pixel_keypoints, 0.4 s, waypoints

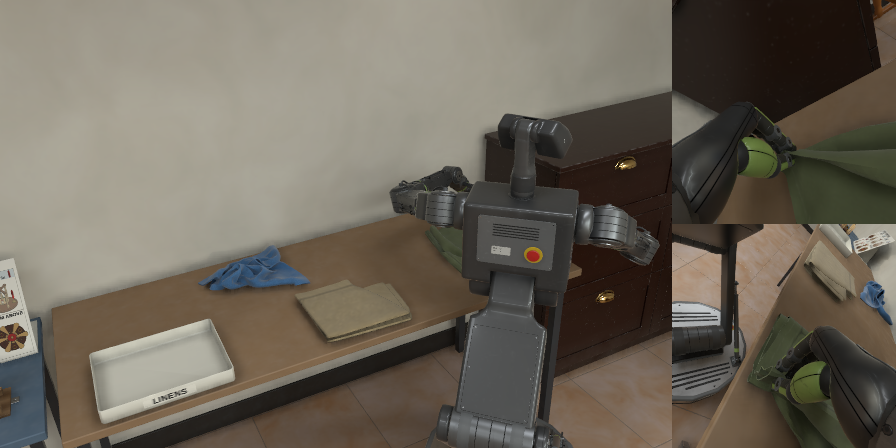R 615 143 2094, 6 89 45, -92 22 -31, 0, tips 15 37 125, 22 53 126, 1 50 126, -13 47 122, -28 49 109. L 549 -51 2468, 14 85 50, -81 39 -43, 0, tips 13 -38 125, 22 -50 126, 5 -51 126, -13 -47 122, -28 -49 109. Base. Camera 1166, -6 -89 -45

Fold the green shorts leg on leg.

R686514499685562499680564499t504537482i497479491m503489494r500500500l500501500 L637438499637480499640477499t506464482i497520491m500510495r500499500l500499500 B500500500
